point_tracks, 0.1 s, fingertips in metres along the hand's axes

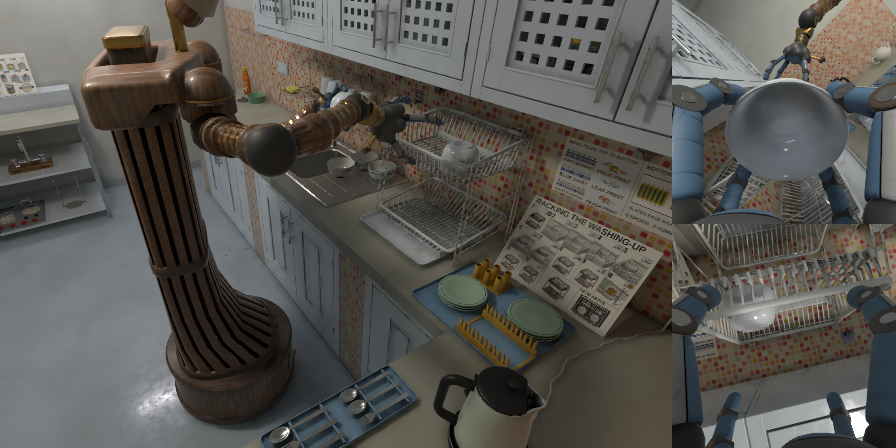R 248 -312 1370, 68 7 73, -4 -99 13, 191, tips 0 -105 179, 105 0 179, 0 105 179, -105 0 179. L 44 -491 1724, 40 32 -86, -91 23 -34, 130, tips 0 78 179, 72 0 179, 0 -72 179, -77 0 179. Base. Camera 980, 0 -84 -54
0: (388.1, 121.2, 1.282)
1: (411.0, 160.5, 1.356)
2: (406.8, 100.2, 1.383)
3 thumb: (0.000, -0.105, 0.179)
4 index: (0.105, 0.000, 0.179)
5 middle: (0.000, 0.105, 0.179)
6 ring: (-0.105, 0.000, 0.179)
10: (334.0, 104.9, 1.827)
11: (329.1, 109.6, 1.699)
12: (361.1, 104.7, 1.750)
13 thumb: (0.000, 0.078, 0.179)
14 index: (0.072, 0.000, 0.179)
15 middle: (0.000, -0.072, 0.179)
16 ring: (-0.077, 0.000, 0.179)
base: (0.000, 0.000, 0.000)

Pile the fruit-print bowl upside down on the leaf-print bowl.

0: (381.2, 119.8, 1.306)
1: (398.5, 158.5, 1.400)
2: (400.1, 97.1, 1.403)
3 thumb: (0.000, -0.106, 0.179)
4 index: (0.106, 0.000, 0.179)
6 ring: (-0.106, 0.000, 0.179)
10: (334.0, 104.9, 1.827)
11: (330.7, 109.2, 1.701)
12: (359.5, 104.8, 1.747)
13 thumb: (0.000, 0.062, 0.178)
14 index: (0.048, 0.001, 0.175)
15 middle: (0.000, -0.048, 0.175)
16 ring: (-0.052, 0.000, 0.176)
